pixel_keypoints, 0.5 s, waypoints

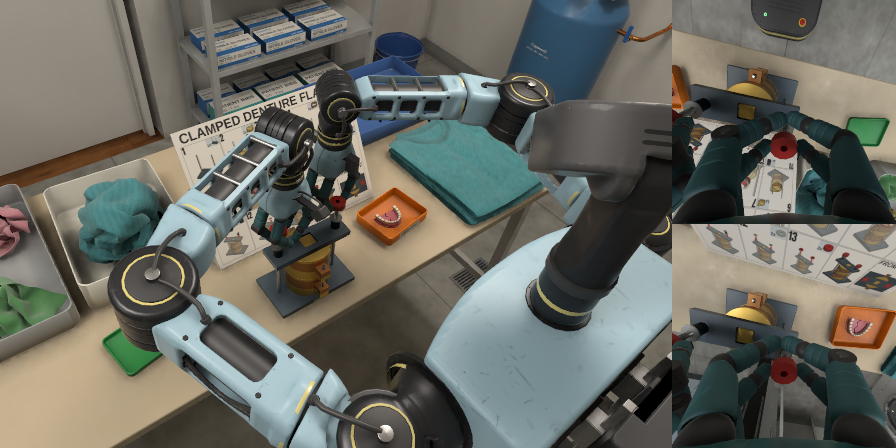R -12 -53 985, -7 67 74, 64 -54 55, 0, tips 19 -10 127, 19 5 126, -19 20 131, -19 -21 130. L -89 18 913, -6 67 74, -67 52 -53, 0, tips 19 9 127, 19 -5 125, -19 -20 130, -19 20 130. Base. Camera 900, 7 -67 -74

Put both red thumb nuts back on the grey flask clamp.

R497387504489463504496455504t500501499i500499500m500481493r500519493 L448446503444524501454513504t500499499i500502499m500518493r500482493 B500500500
